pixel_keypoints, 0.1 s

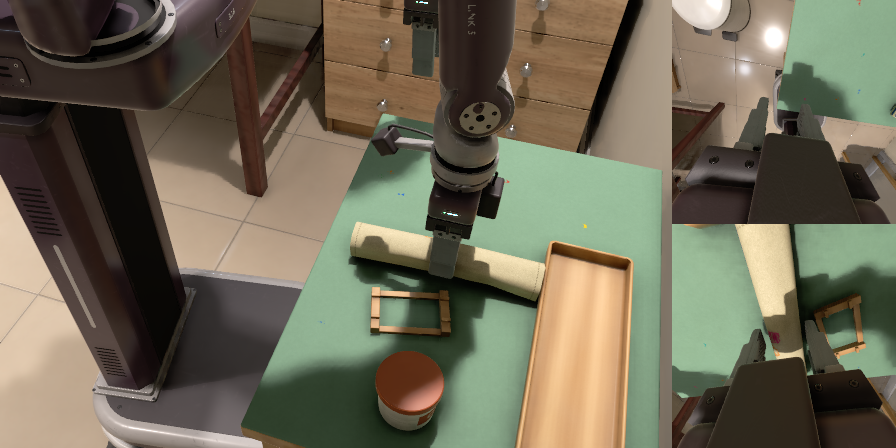R 133 28 802, 0 67 74, -30 71 -64, 53. L 127 -232 933, 5 69 73, -32 70 -64, 40. Base. Camera 651, 0 -67 -74

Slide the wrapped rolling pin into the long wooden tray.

R622433508614509507602575507 L594135500
